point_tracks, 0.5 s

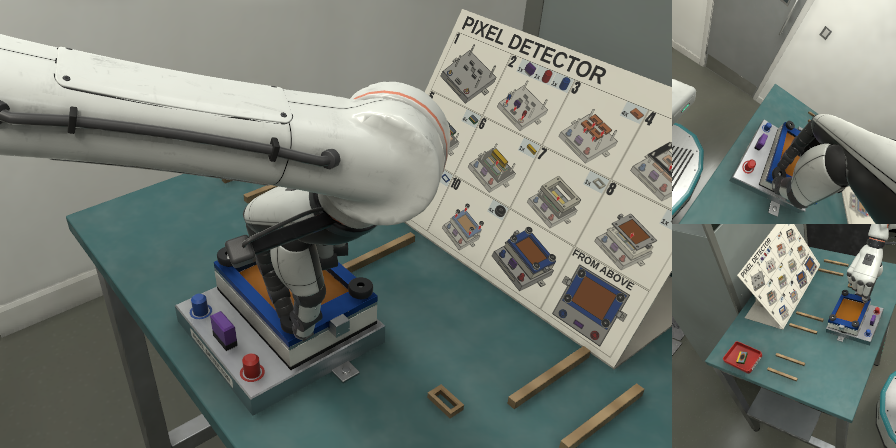R -45 94 749, 2 80 59, -50 -51 70, 3, tips 19 50 177, 23 84 178, 10 64 89, -14 61 79, -31 59 72. Base. Camera 611, -2 -81 -59
0: (285.4, 220.7, 0.678)
1: (297.3, 319.3, 0.741)
2: (287.4, 306.4, 0.757)
3: (0.019, 0.050, 0.177)
4: (0.023, 0.084, 0.178)
5: (0.010, 0.064, 0.089)
6: (-0.014, 0.061, 0.079)
7: (-0.031, 0.059, 0.072)
base: (0.000, 0.000, 0.000)

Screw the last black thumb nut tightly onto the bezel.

0: (284.5, 221.4, 0.677)
1: (298.0, 321.8, 0.739)
2: (285.5, 305.3, 0.759)
3: (0.020, 0.045, 0.177)
4: (0.022, 0.088, 0.178)
5: (0.010, 0.063, 0.091)
6: (-0.014, 0.060, 0.080)
7: (-0.031, 0.058, 0.073)
